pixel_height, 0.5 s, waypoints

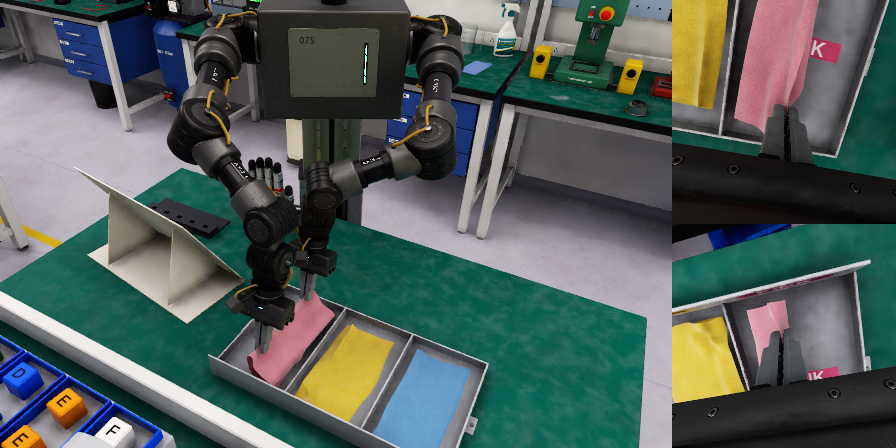R -144 839 714, -13 96 -23, -88 0 47, 2. L -59 840 870, -12 96 -23, -88 0 48, 3. Base. Camera 924, 1 59 81, 100 -1 0

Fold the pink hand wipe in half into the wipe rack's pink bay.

R253347065500500500499 L298296065500500500502 B500500500
